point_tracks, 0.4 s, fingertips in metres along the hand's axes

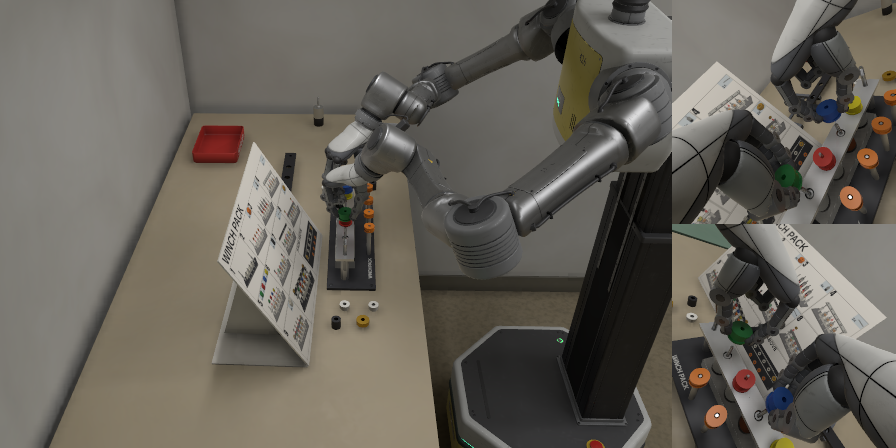R 25 -92 1546, 0 81 59, -88 29 -38, 19, tips 16 33 134, 25 69 135, 6 69 135, -11 47 60. L 21 -27 1455, 0 81 59, 85 31 -42, 18, tips 16 -32 134, 25 -66 136, 7 -68 135, -11 -47 60. Base. Camera 988, 0 -81 -59
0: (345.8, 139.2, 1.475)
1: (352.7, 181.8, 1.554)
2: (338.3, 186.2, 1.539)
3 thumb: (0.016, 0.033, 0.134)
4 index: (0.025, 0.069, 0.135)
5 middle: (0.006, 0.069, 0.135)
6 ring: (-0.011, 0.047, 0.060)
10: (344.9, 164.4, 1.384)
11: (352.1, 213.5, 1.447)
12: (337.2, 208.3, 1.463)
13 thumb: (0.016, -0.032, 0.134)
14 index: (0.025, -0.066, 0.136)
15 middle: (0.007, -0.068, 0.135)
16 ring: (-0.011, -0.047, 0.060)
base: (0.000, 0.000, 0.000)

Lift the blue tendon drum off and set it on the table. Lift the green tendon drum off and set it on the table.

0: (344.9, 137.6, 1.481)
1: (349.1, 181.0, 1.557)
2: (340.1, 183.7, 1.547)
3 thumb: (0.016, 0.046, 0.131)
4 index: (0.025, 0.063, 0.133)
5 middle: (0.006, 0.061, 0.132)
6 ring: (-0.012, 0.047, 0.060)
10: (345.5, 166.4, 1.379)
11: (349.7, 214.5, 1.445)
12: (340.5, 211.3, 1.455)
13 thumb: (0.017, -0.046, 0.130)
14 index: (0.024, -0.058, 0.133)
15 middle: (0.007, -0.061, 0.133)
